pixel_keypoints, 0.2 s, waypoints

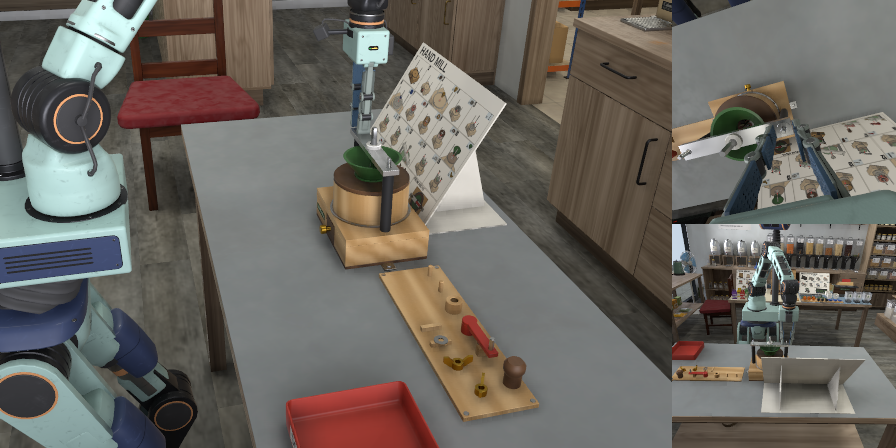R 48 -203 1403, -4 88 48, -27 -47 84, 30. Base. Camera 1521, 2 -87 -49

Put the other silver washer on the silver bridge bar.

R527246497
